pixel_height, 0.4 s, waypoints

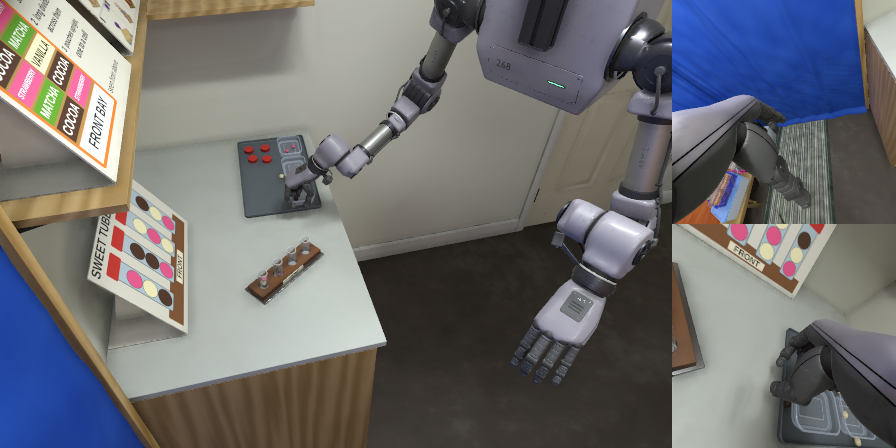R -113 967 1091, 0 100 1, -100 0 6, 12, tips 15 28 124, 22 65 126, 5 43 74, -11 40 66, -27 38 60. L 354 726 449, 0 100 0, 72 0 69, 96, tips 15 12 123, 26 -105 124, 5 -106 125, -16 -106 122, -40 -102 103. Base. Camera 1040, 0 70 72, 100 0 0

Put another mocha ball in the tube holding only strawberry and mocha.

R303196048499481500499t500500500i500500500m500500500r500500500l500500500 L538343314500500500500 B500500500
